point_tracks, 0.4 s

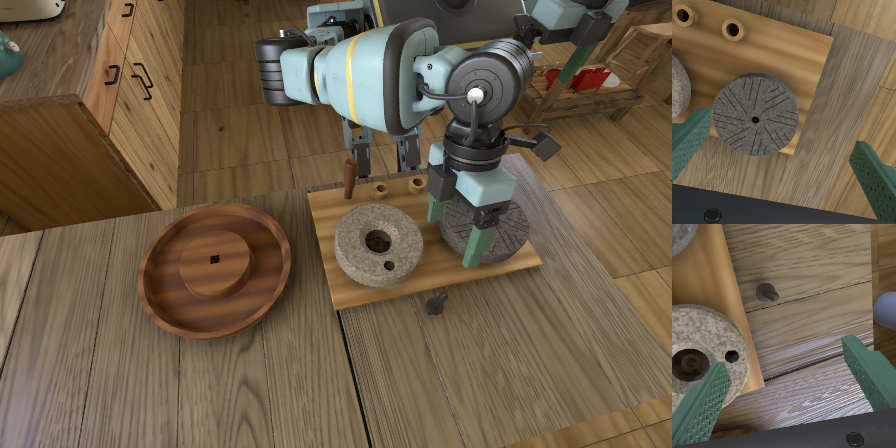R 167 15 460, 5 76 64, 26 61 -75, 89. L 336 -243 536, -3 54 84, 96 -21 17, 110. Base. Camera 634, 3 -54 -84
0: (469.6, 158.7, 0.382)
1: (432.5, 211.2, 0.500)
2: (473.4, 259.8, 0.419)
10: (584.7, -3.6, 0.435)
11: (568.3, 73.0, 0.547)
12: (501.7, 83.1, 0.525)
base: (0.000, 0.000, 0.000)

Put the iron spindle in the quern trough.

0: (481.8, 189.4, 0.389)
1: (445.9, 235.2, 0.498)
2: (468.6, 268.1, 0.455)
10: (584.9, -3.5, 0.435)
11: (568.4, 73.1, 0.547)
12: (501.9, 83.2, 0.525)
